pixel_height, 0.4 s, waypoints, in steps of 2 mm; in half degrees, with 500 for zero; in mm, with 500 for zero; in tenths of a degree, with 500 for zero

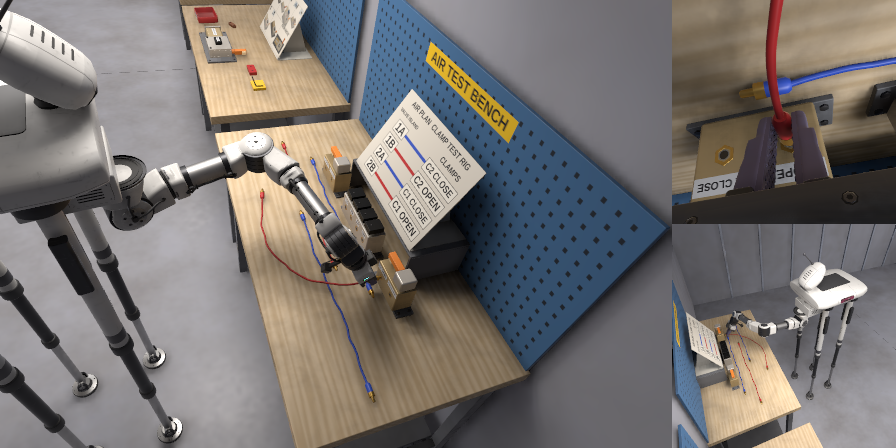R 204 964 723, 49 86 18, -34 0 94, 14. Base. Camera 1880, 8 72 69, 99 -11 0

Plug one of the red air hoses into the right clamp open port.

R376276459500500497486
